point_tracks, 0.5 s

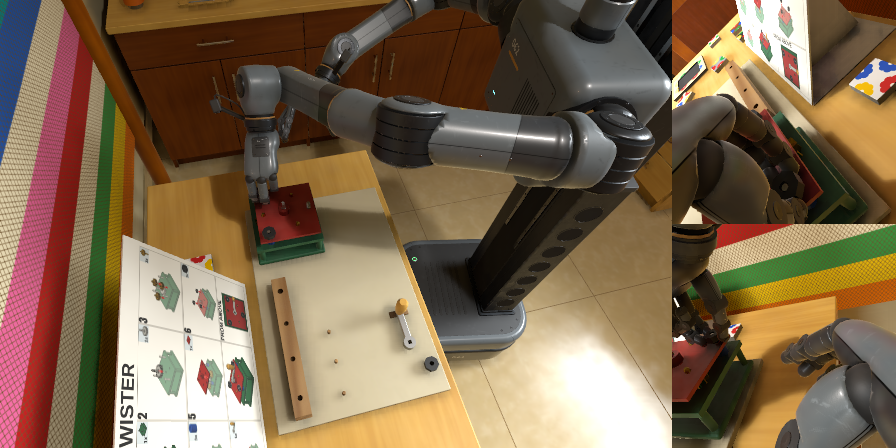R -65 -219 994, 11 99 7, -99 12 -7, 96, tips 17 -13 122, 29 106 123, 6 107 125, -18 107 121. L -164 -74 896, -2 55 84, -9 -83 55, 19, tips 17 -29 123, 25 -64 124, 6 -64 124, -13 -41 61. Base. Camera 827, 2 -55 -84
0: (302.2, 82.4, 0.986)
1: (331.7, 130.2, 0.998)
2: (284.1, 135.1, 0.990)
3: (0.017, -0.013, 0.122)
4: (0.029, 0.106, 0.123)
5: (0.006, 0.107, 0.125)
6: (-0.018, 0.107, 0.121)
10: (251.7, 151.1, 0.796)
11: (260.0, 182.4, 0.907)
12: (259.8, 196.4, 0.886)
13: (0.017, -0.029, 0.123)
14: (0.025, -0.064, 0.124)
15: (0.006, -0.064, 0.124)
16: (-0.013, -0.041, 0.061)
base: (0.000, 0.000, 0.000)

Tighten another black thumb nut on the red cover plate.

0: (302.1, 82.6, 0.986)
1: (331.7, 130.4, 0.998)
2: (284.0, 135.3, 0.990)
10: (251.2, 150.8, 0.795)
11: (263.2, 185.9, 0.901)
12: (255.7, 192.7, 0.890)
13: (0.019, -0.044, 0.119)
14: (0.024, -0.057, 0.123)
15: (0.006, -0.057, 0.122)
16: (-0.013, -0.042, 0.057)
